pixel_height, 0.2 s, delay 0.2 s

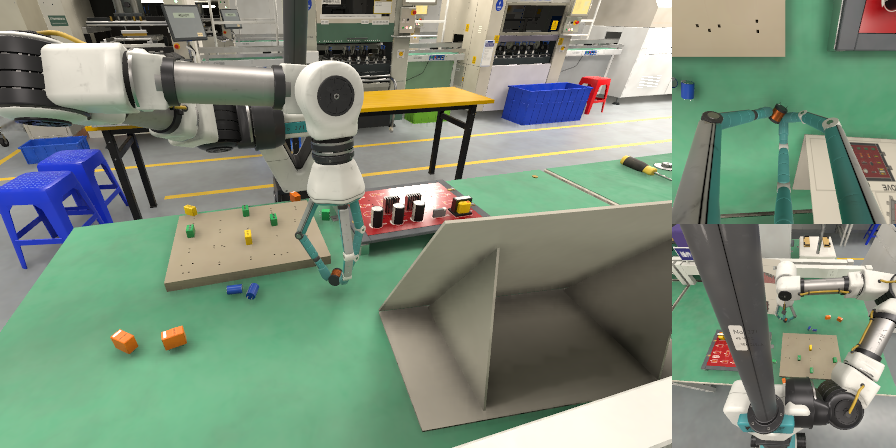R 11 377 442, 7 99 -8, 96 -9 -25, 10, tips 0 -26 198, 4 1 200, -4 1 200. Base. Camera 398, 0 53 85, 100 0 0

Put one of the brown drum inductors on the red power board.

R338282004500516486515t500516496i477487488m523487488 B500500500
